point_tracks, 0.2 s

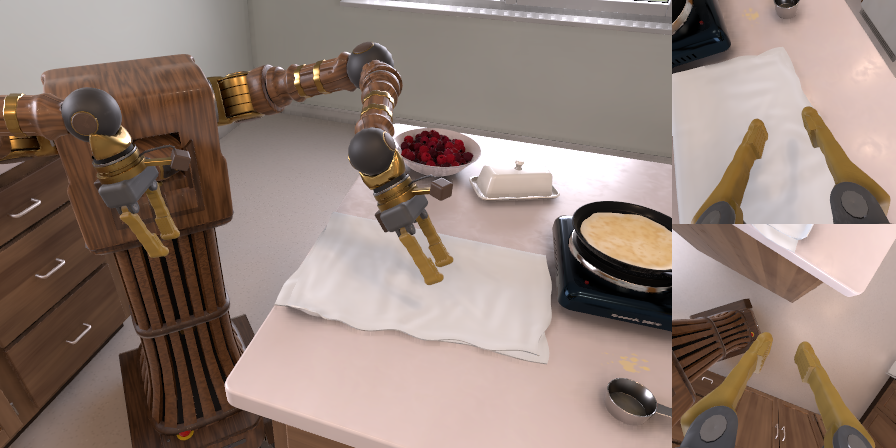R -271 24 767, 26 81 53, -11 57 -82, 30. L 161 66 785, 51 85 13, -44 39 -81, 45. Camera 1514, 1 -81 -58
0: (123.7, 171.8, 0.703)
1: (167.5, 228.8, 0.787)
2: (154.7, 247.9, 0.746)
10: (398.9, 199.9, 0.769)
11: (429.9, 273.9, 0.758)
12: (441.1, 255.3, 0.811)

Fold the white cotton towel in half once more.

0: (113.7, 164.7, 0.691)
1: (154.8, 223.0, 0.778)
2: (142.1, 242.4, 0.737)
10: (386.2, 195.0, 0.766)
11: (418.8, 268.2, 0.764)
12: (423.0, 249.0, 0.824)
